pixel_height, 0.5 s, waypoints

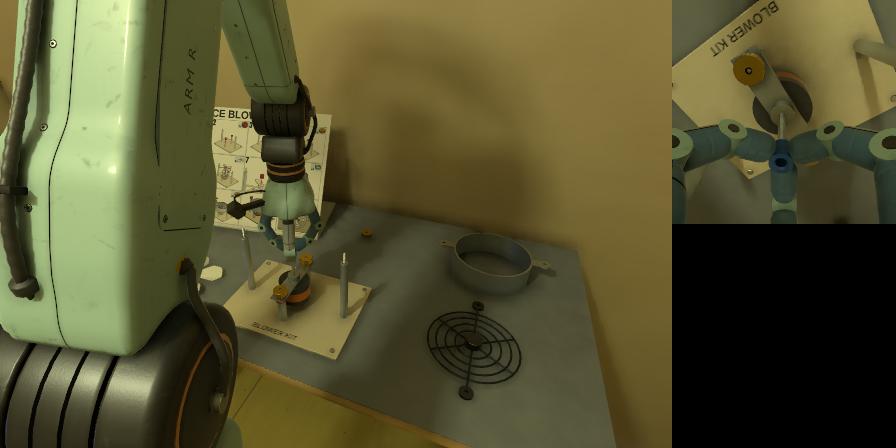R -80 402 550, -1 100 -1, -8 1 100, 10, tips 0 -15 132, 10 6 131, -11 6 131. Base. Camera 526, 0 53 85, 100 0 0

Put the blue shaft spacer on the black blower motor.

R291256112500500500490t500504498i494497496m506497496 B500500500
